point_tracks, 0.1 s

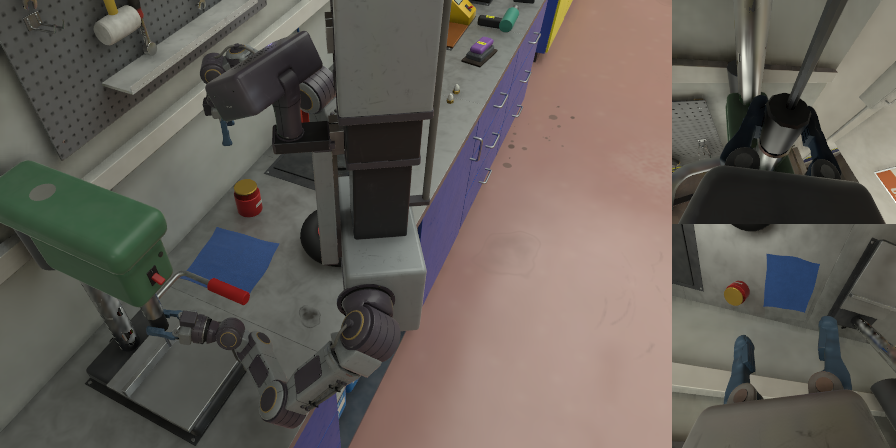R -279 -240 1412, 4 69 72, 6 72 -69, 72. L -427 232 1294, -98 -17 -6, -8 72 -69, 34. Base. Camera 2245, -4 -69 -72
0: (218.2, 90.2, 1.326)
1: (228.5, 120.0, 1.444)
2: (225.9, 141.3, 1.380)
10: (205.5, 328.8, 1.302)
11: (151.5, 330.6, 1.275)
12: (158.5, 311.5, 1.313)
base: (0.000, 0.000, 0.000)

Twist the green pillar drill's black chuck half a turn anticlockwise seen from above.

0: (218.4, 90.3, 1.326)
1: (228.8, 120.2, 1.444)
2: (226.1, 141.4, 1.380)
10: (208.1, 322.2, 1.315)
11: (155.7, 325.0, 1.287)
12: (156.9, 317.8, 1.301)
